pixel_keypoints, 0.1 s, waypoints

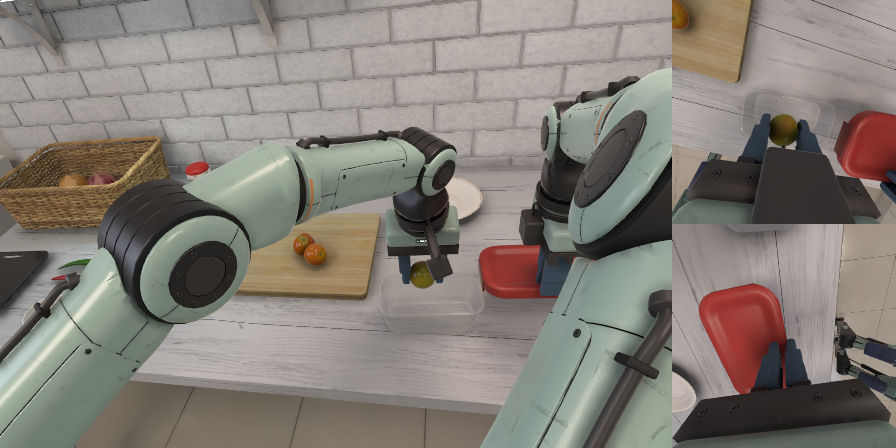R 292 78 626, 14 79 60, -10 61 -79, 11. L 133 73 700, 15 65 74, 99 -5 -16, 38. Camera 594, -14 -79 -59

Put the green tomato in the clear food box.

R725478500710576493713592507 L586521530604592527569593526
